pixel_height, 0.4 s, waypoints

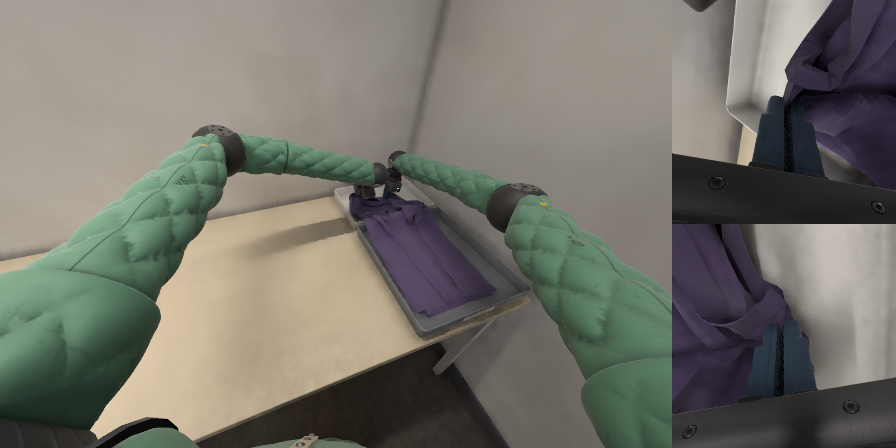R 243 621 921, -8 97 24, -32 -25 91, 3. L 99 554 848, -21 75 63, 25 66 -71, 3. Base. Camera 646, 0 66 75, 100 0 0

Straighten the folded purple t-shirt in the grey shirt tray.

R387188059512500505502 L357191093500500500498 B500500500
